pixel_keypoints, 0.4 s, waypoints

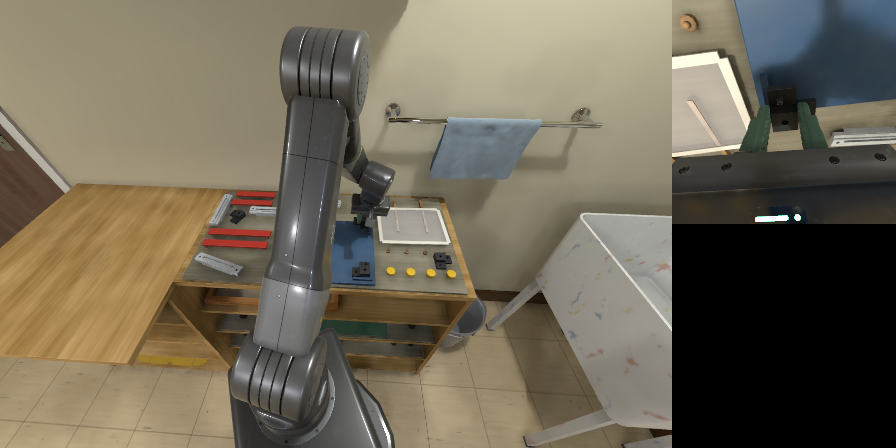R 97 -13 891, -5 46 89, -100 -8 -2, 29. Base. Camera 1486, 0 -69 -72

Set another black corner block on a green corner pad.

R534470512533498510522497510 B500500500
